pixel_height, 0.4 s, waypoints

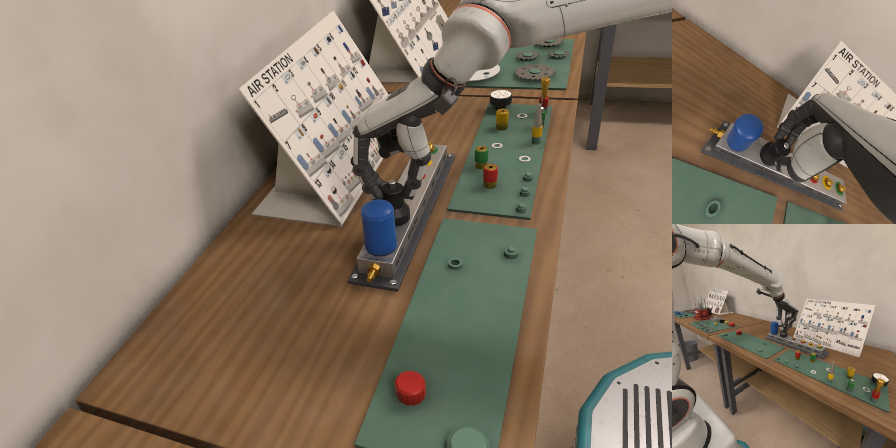R 30 502 778, 0 100 -1, -90 0 44, 25, tips 15 45 176, 34 90 178, 8 91 177, -14 61 79, -31 59 72. Base. Camera 598, -8 58 81, 99 13 0

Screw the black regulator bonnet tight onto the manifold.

R393187097500501499502t500498500i500501500m500501500r499500500l501499501 B500500500
